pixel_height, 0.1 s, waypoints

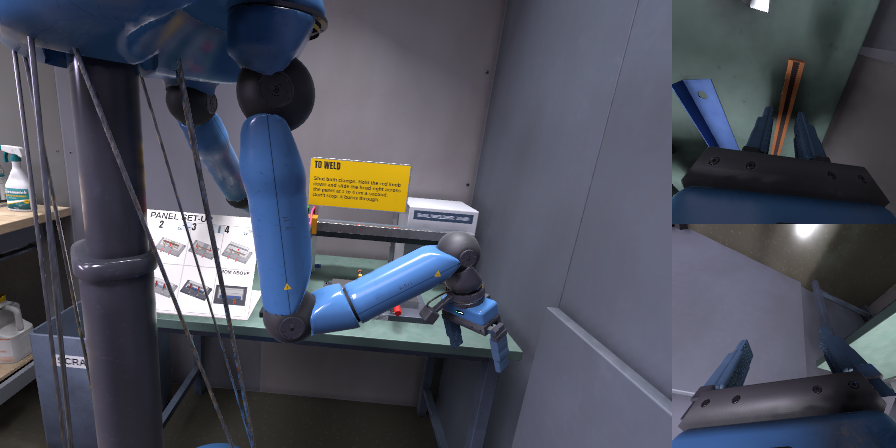R 314 394 606, 35 94 5, -50 14 85, 94. L -208 508 1430, 13 99 -2, 14 0 99, 32. Base. Camera 528, 2 25 97, 100 -8 0

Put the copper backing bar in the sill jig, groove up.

R476350134500500500500 L285253016501500509500 B500500500
